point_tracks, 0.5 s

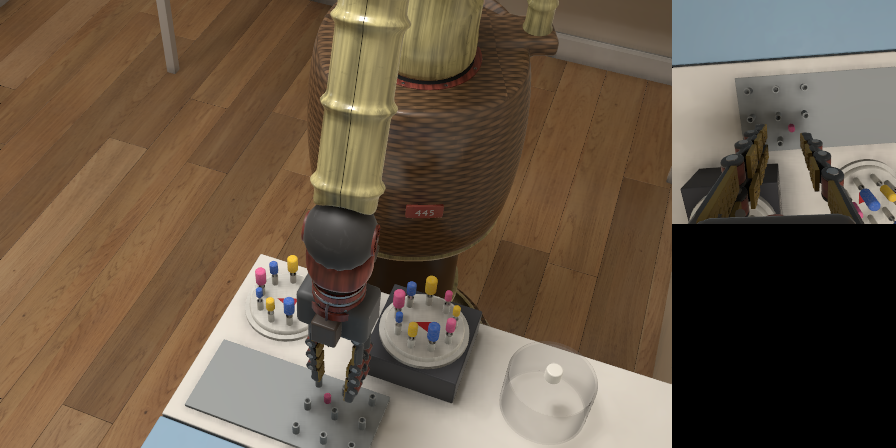R 0 199 1158, -2 68 73, -92 -30 26, 39. Camera 1058, 1 -69 -73
0: (337.0, 318.5, 1.070)
1: (355.7, 380.8, 1.150)
2: (314.8, 365.3, 1.165)

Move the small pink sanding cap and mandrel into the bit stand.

0: (336.1, 328.2, 1.087)
1: (354.7, 389.4, 1.166)
2: (314.4, 374.0, 1.182)
